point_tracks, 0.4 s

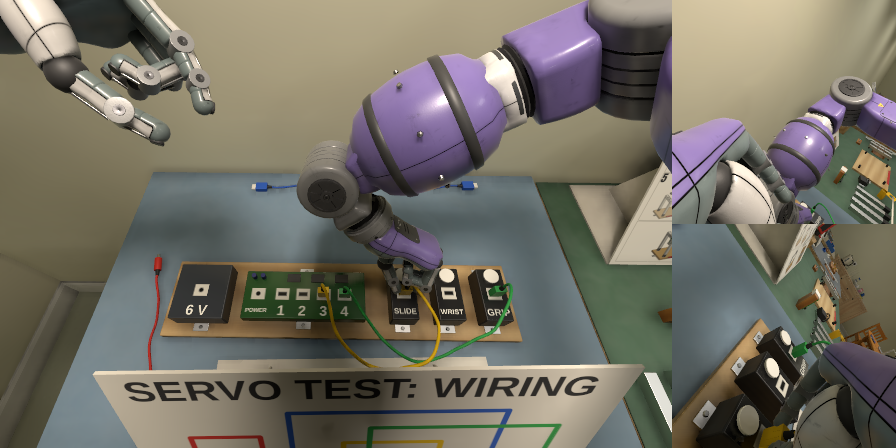R 107 95 468, 5 80 60, 100 -1 -6, 4, tips 14 34 123, 17 61 126, 7 45 65, -10 41 59. L -113 -80 214, 63 75 22, -64 66 -40, 11, tips 15 -28 125, 16 -65 126, 6 -44 74, -10 -40 66. Base. Head 0 59. Camera 1341, 0 -52 -86
0: (413.2, 221.7, 0.396)
1: (397.1, 284.6, 0.469)
2: (412.8, 284.6, 0.467)
3: (0.014, 0.034, 0.123)
4: (0.017, 0.061, 0.126)
5: (0.007, 0.045, 0.065)
6: (-0.010, 0.041, 0.059)
10: (29.5, -51.4, 0.188)
11: (154.5, 120.9, 0.208)
12: (192.5, 98.2, 0.221)
13: (0.015, -0.028, 0.125)
14: (0.016, -0.065, 0.126)
15: (0.006, -0.044, 0.074)
16: (-0.010, -0.040, 0.066)
base: (0.000, 0.000, 0.000)
head: (0.001, 1.028)

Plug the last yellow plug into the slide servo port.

0: (412.7, 222.3, 0.398)
1: (392.7, 284.7, 0.471)
2: (415.9, 284.7, 0.469)
3: (0.015, 0.026, 0.124)
4: (0.015, 0.067, 0.125)
5: (0.006, 0.045, 0.071)
6: (-0.010, 0.040, 0.067)
10: (30.4, -51.1, 0.189)
11: (155.2, 120.5, 0.209)
12: (192.6, 98.2, 0.221)
14: (0.016, -0.064, 0.125)
